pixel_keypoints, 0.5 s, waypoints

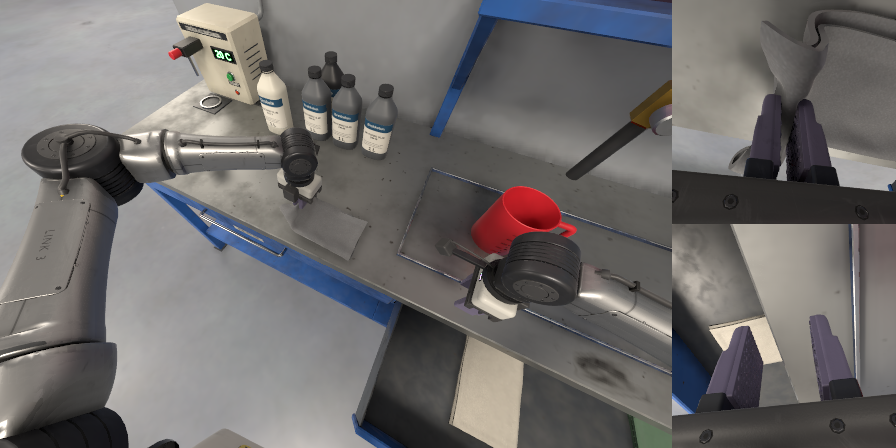R 268 145 449, -2 50 87, 51 -74 44, 38. L -95 -66 608, -10 45 89, 87 47 -14, 9. Base. Head 20 59. Camera 1440, 0 -51 -86

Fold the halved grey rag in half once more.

R673581500 L508442431491476447485468434 B500500500 E495501
